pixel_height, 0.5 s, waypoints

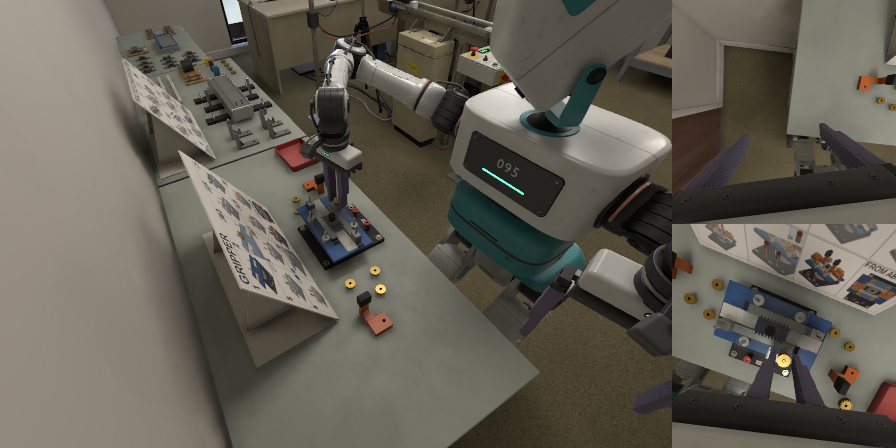R -24 558 608, 0 100 0, -69 0 73, 29. L 303 444 153, 0 100 0, -70 0 71, 128. Base. Camera 651, -4 73 68, 100 5 0

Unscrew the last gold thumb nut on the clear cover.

R336198094500634500500 L581360207 B500500500
